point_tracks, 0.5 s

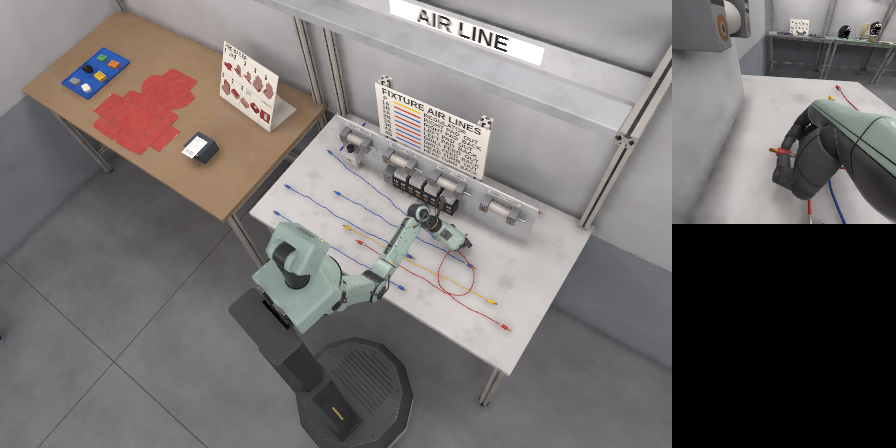R 525 61 2087, 54 15 83, 56 67 -49, 0, tips 22 41 129, 25 67 131, 8 54 76, -14 52 67. Base. Camera 1925, -15 -49 -86
0: (452.4, 233.8, 1.988)
1: (460.8, 236.1, 2.092)
2: (464.2, 239.4, 2.082)
3: (0.022, 0.041, 0.129)
4: (0.025, 0.067, 0.131)
5: (0.008, 0.054, 0.076)
6: (-0.014, 0.052, 0.067)
base: (0.000, 0.000, 0.000)

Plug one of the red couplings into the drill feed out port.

0: (452.9, 231.8, 1.962)
1: (460.8, 233.5, 2.067)
2: (464.4, 236.8, 2.058)
3: (0.024, 0.052, 0.124)
4: (0.027, 0.057, 0.125)
